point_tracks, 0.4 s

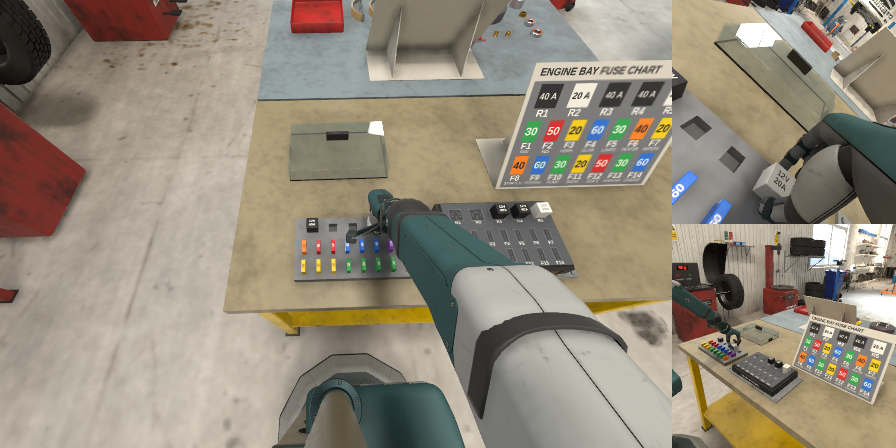R 93 -5 650, 0 47 88, -4 -88 47, 19, tips 15 23 124, 15 71 125, 6 43 74. Base. Head 88 62. Camera 613, 0 -47 -88
0: (380.5, 193.0, 0.544)
1: (374.0, 228.1, 0.641)
2: (372.3, 214.1, 0.659)
3: (0.015, 0.023, 0.124)
4: (0.015, 0.071, 0.125)
5: (0.006, 0.043, 0.074)
base: (0.000, 0.000, 0.000)
head: (1.536, 1.082)

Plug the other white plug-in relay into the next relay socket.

0: (380.6, 192.9, 0.544)
1: (373.6, 224.5, 0.645)
2: (372.8, 217.3, 0.654)
3: (0.016, 0.030, 0.124)
4: (0.015, 0.061, 0.125)
